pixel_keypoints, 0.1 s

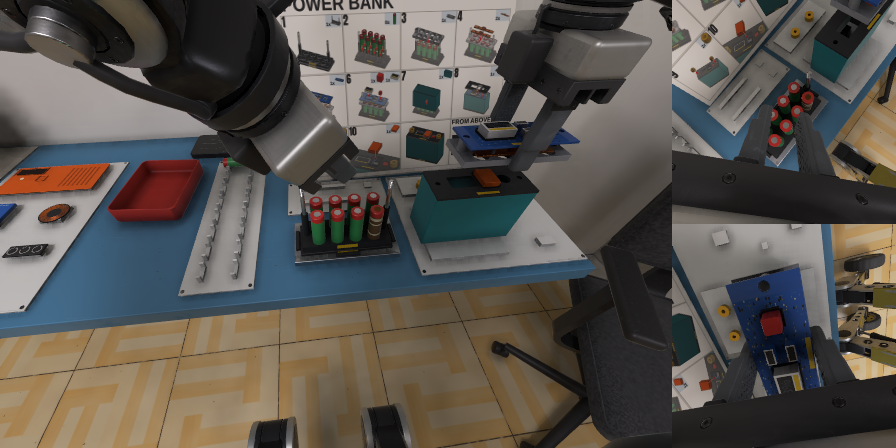R 207 -94 320, 0 67 74, 12 74 -66, 50. L -1 -67 278, 40 14 91, 56 75 -36, 25. Base. Camera 327, 0 -67 -74

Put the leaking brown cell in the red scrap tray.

R741200504661362493689402514 L478370619549441568517413571 B500500500
